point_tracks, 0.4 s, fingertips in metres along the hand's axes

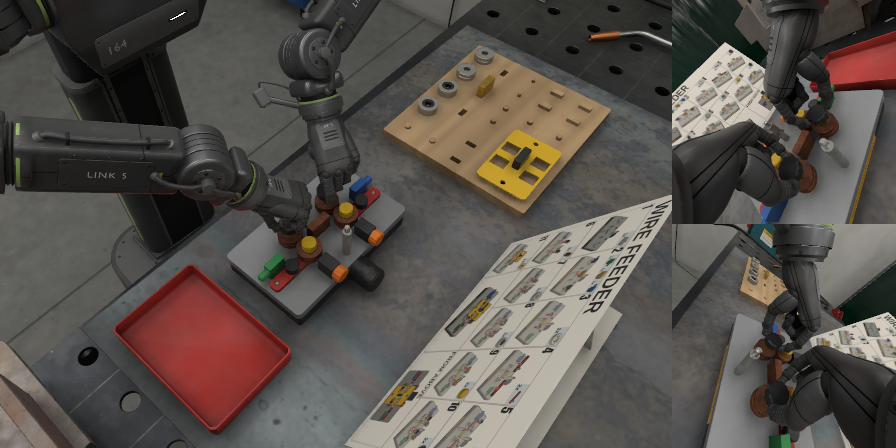R -70 -1 830, -1 58 81, 96 -22 16, 14, tips 12 21 104, 16 58 106, 6 37 55, -8 34 50, -18 33 45. L -14 -56 868, 0 57 82, -36 -76 54, 13, tips 11 -22 104, 16 -59 105, 5 -36 56, -8 -33 50, -18 -33 45. Base. Camera 778, 0 -58 -82
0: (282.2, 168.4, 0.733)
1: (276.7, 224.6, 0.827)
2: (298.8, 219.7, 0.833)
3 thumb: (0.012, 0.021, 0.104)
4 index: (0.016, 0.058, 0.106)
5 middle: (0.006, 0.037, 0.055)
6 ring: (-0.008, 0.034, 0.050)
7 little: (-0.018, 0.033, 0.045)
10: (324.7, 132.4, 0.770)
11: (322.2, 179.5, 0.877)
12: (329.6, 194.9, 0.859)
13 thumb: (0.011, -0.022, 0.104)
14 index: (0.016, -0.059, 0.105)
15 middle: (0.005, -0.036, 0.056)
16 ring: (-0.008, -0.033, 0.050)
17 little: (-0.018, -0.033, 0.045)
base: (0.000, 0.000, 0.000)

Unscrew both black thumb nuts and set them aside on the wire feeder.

0: (281.2, 169.1, 0.731)
1: (284.4, 227.0, 0.825)
2: (291.0, 217.0, 0.835)
3 thumb: (0.015, 0.041, 0.098)
4 index: (0.017, 0.034, 0.097)
5 middle: (0.006, 0.038, 0.053)
6 ring: (-0.008, 0.034, 0.049)
7 little: (-0.018, 0.034, 0.043)
10: (324.4, 133.0, 0.769)
11: (319.7, 185.8, 0.869)
12: (331.8, 189.4, 0.865)
13 thumb: (0.018, -0.045, 0.097)
14 index: (0.017, -0.037, 0.097)
15 middle: (0.005, -0.037, 0.053)
16 ring: (-0.008, -0.034, 0.048)
17 little: (-0.018, -0.034, 0.044)
